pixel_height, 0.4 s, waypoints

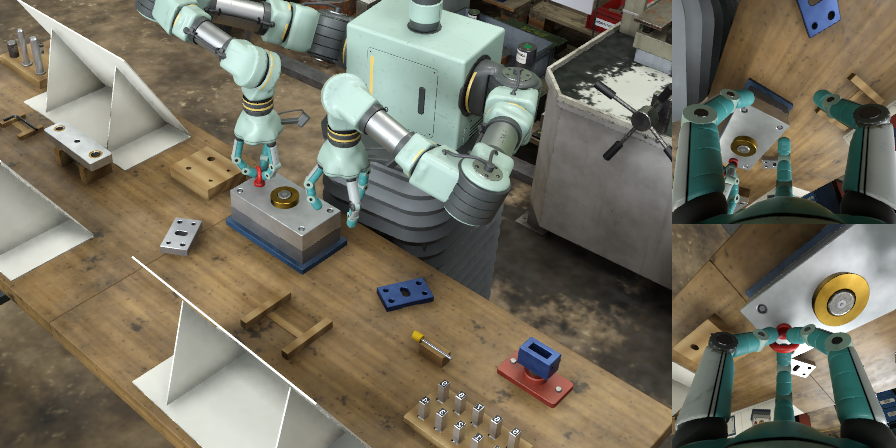R -147 1121 1553, -2 100 -1, -30 -2 -95, 11, tips 0 -16 144, 12 5 143, -10 6 141. L 20 1079 1388, 0 100 0, 35 0 -94, 76, tips 0 46 147, 40 -23 147, -40 -23 147. Camera 1243, 0 63 78, 100 -1 0

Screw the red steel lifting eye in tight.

R258171122499542499489t500507498i494498498m505497498 L342205164500500500499t500500500i500499500m500500500
